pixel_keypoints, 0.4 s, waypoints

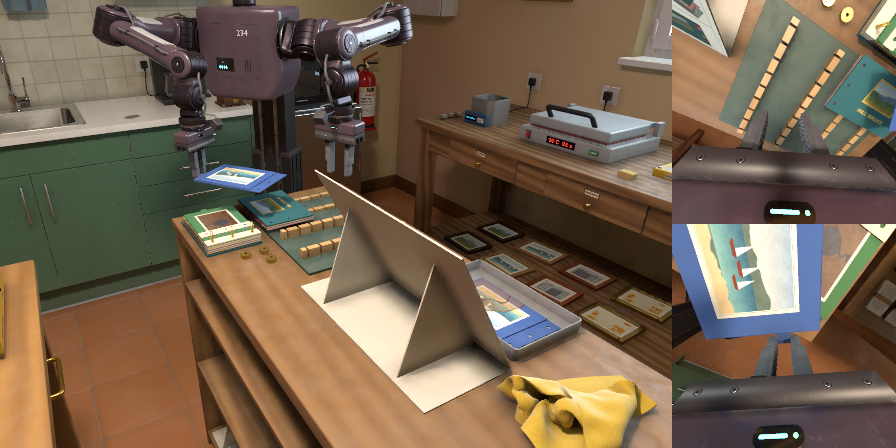R -380 -145 1393, 1 90 43, -42 39 -82, 16. L 9 -134 1219, 0 90 43, -82 -25 52, 40. Base. Camera 603, 0 -90 -43

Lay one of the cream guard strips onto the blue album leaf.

R358356500366418498360423503 L504343501493413501513420501 B510493505
